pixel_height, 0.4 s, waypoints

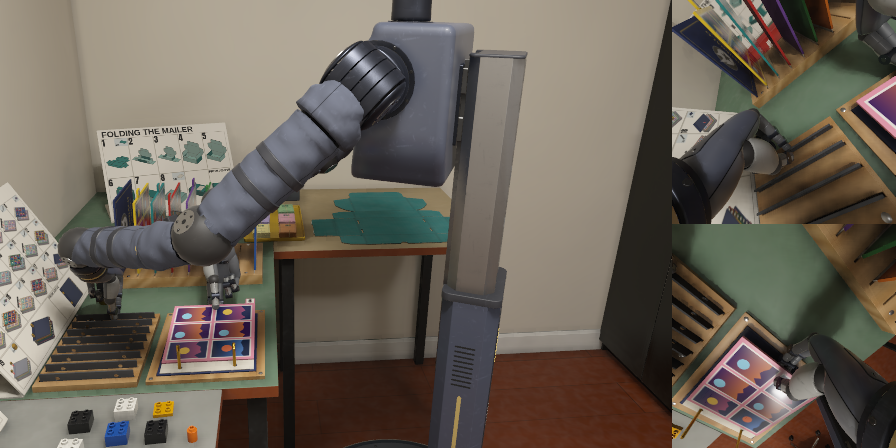R -244 592 1070, 16 57 -81, -11 82 55, 7, tips 15 37 124, 23 59 125, 7 59 127, -10 42 56, -22 42 51. L -455 603 1053, 0 100 0, 11 0 -99, 0, tips 15 -39 125, 16 -54 126, 6 -44 74, -10 -41 66, -22 -39 60. Base. Camera 631, 1 35 94, 100 -2 0

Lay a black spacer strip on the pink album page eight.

R215291055515502503512t500494500i500506500m499504499r500499507l501497506 L114309035500500500500t501493497i501508497m500500496r500500496l501500497 B500500500
